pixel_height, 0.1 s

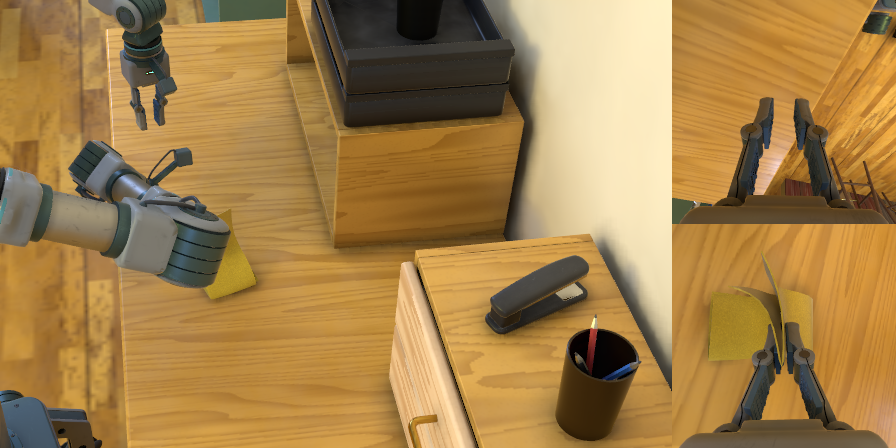R -166 1221 1325, 69 72 6, 44 -35 -83, 3. L -280 1174 1595, 1 100 -1, -88 0 -48, 20. Base. Camera 1287, 3 66 75, 100 -4 0

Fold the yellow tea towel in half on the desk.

R197244048483500491501 L149116113 B500500500
